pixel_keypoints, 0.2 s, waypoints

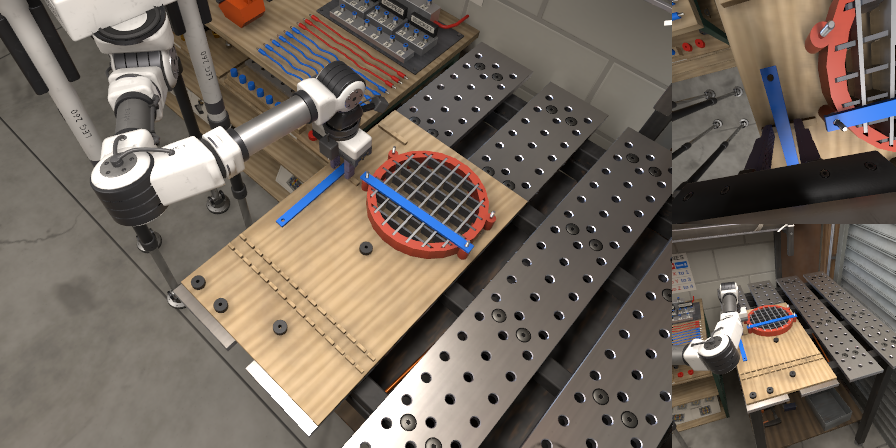R 13 -115 1037, 2 49 87, 72 59 -36, 28. Base. Camera 859, 1 -52 -85

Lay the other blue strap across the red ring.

R504356500502410495509418505
